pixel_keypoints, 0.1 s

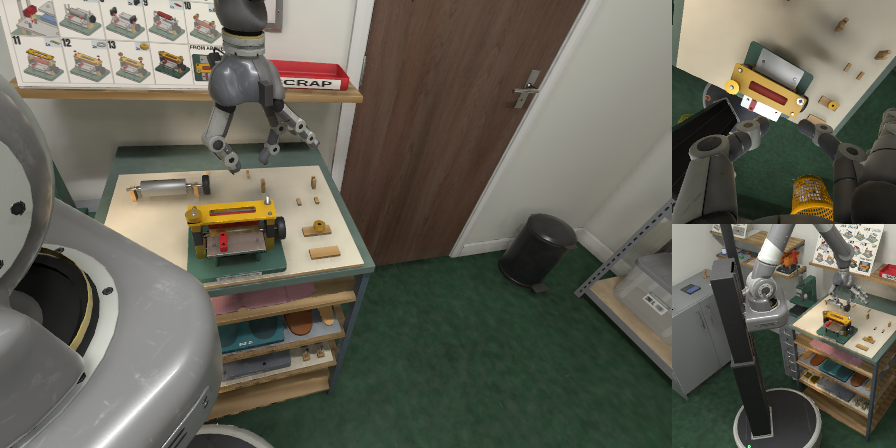R -157 -122 596, -13 74 66, 74 -37 56, 38, tips 0 -32 175, 30 124 157, 0 29 178, -30 125 157. Base. Camera 1374, 13 -74 -66

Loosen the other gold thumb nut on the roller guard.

R397301485387402501417400473t500500500m500499500r500500500 B500500500
